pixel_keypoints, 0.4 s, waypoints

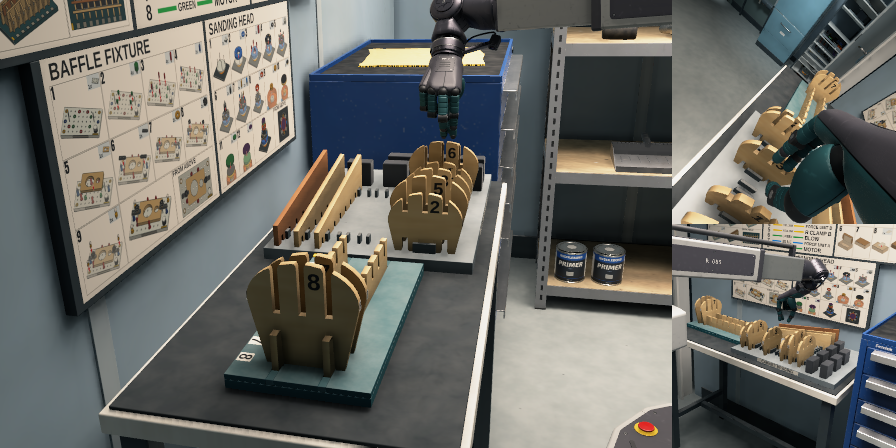R 214 -179 1345, 3 94 35, -26 35 -90, 21, tips 15 29 122, 24 66 123, 6 65 123, -9 31 78, -18 32 70. Base. Camera 518, -4 -93 -36

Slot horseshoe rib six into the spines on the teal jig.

R618267543618356540616363545t500500500i500499500r500500499l500501500 B500500500
